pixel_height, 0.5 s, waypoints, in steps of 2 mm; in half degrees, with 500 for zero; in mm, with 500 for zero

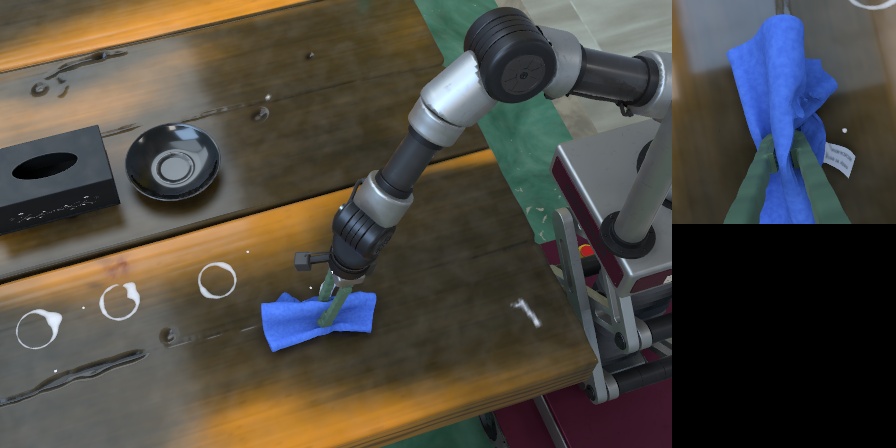R 15 1571 785, -22 97 -8, -32 0 95, 5. Camera 2354, 2 85 52, 100 -2 0

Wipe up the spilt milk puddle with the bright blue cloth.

R324313391500500499502
